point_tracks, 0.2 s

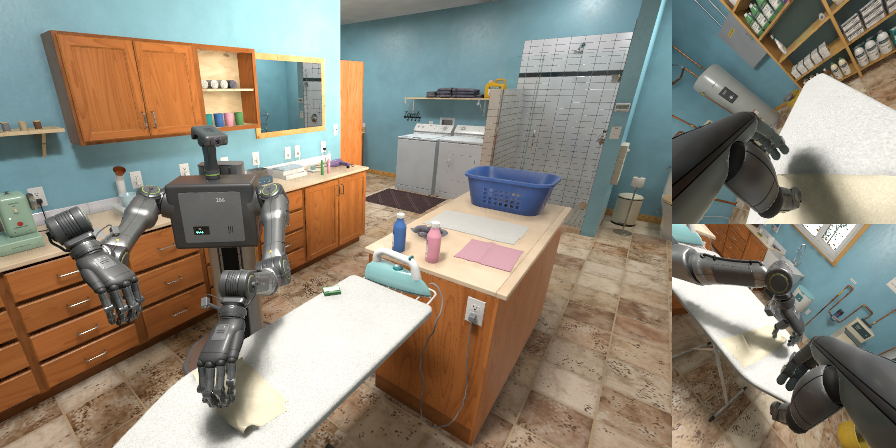R -528 221 874, -1 95 32, 91 14 -38, 26, tips 18 33 148, 25 78 149, 5 78 149, -15 78 145, -33 81 130. L -267 390 819, 12 97 19, 24 -21 95, 54, tips 18 -20 148, 25 -91 149, 5 -91 149, -15 -92 144, -32 -94 130. Camera 1611, -1 -93 -36
0: (115.8, 267.5, 0.836)
1: (118.7, 308.7, 0.883)
2: (131.4, 313.0, 0.865)
3: (0.018, 0.033, 0.148)
4: (0.025, 0.078, 0.149)
5: (0.005, 0.078, 0.149)
6: (-0.015, 0.078, 0.145)
7: (-0.033, 0.081, 0.130)
10: (212.0, 342.5, 0.796)
11: (229.9, 378.8, 0.854)
12: (212.7, 399.7, 0.784)
13: (0.018, -0.020, 0.148)
14: (0.025, -0.091, 0.149)
15: (0.005, -0.091, 0.149)
16: (-0.015, -0.092, 0.144)
17: (-0.032, -0.094, 0.130)

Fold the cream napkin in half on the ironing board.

0: (116.0, 267.4, 0.836)
1: (118.9, 308.6, 0.883)
2: (131.5, 312.9, 0.865)
3: (0.018, 0.034, 0.148)
10: (212.4, 335.8, 0.815)
11: (230.1, 367.0, 0.885)
12: (219.4, 388.9, 0.815)
17: (-0.033, -0.094, 0.130)
